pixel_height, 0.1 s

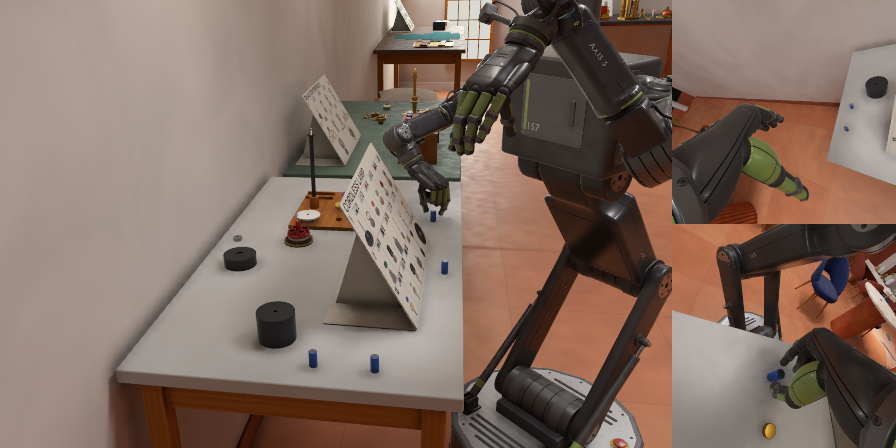R 248 672 1640, 0 100 0, 84 0 -54, 16, tips 15 25 124, 15 68 125, 6 44 74, -10 40 66, -22 39 60. L 218 272 949, 0 100 0, 82 0 57, 96, tips 15 12 123, 21 -106 124, 4 -106 125, -13 -107 122, -28 -104 102. Base. Camera 708, -1 40 92, 100 3 0

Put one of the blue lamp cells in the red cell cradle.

R433211029500500500500t500500500i500500500m500500500r500500500l500500500 B500500500
